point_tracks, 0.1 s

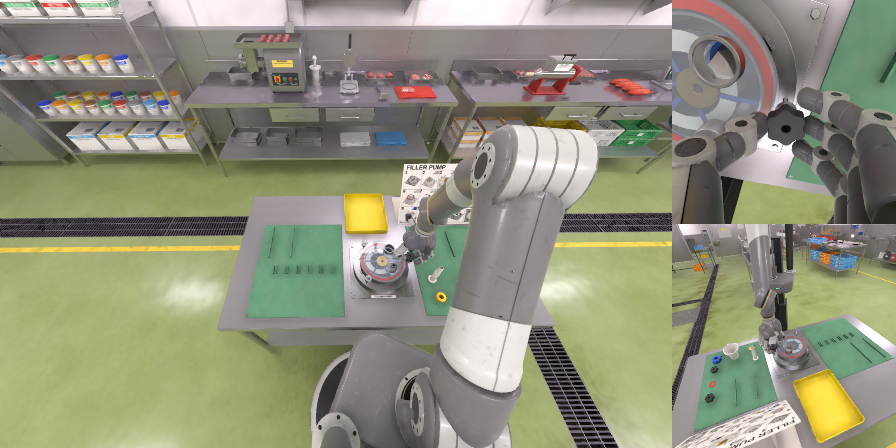R 296 128 899, 0 60 80, 98 -17 13, 32, tips 0 -27 176, 30 21 177, 0 28 179, -30 20 177. Base. Camera 912, 0 -60 -80
0: (417.6, 238.5, 0.803)
1: (402.8, 256.1, 0.895)
2: (414.8, 253.7, 0.902)
3: (0.000, -0.027, 0.176)
4: (0.030, 0.021, 0.177)
5: (0.000, 0.028, 0.179)
6: (-0.030, 0.020, 0.177)
base: (0.000, 0.000, 0.000)

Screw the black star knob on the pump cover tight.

0: (417.6, 238.4, 0.804)
1: (404.2, 255.1, 0.898)
2: (413.3, 254.6, 0.900)
3: (0.000, -0.019, 0.174)
5: (0.000, 0.018, 0.176)
base: (0.000, 0.000, -0.001)
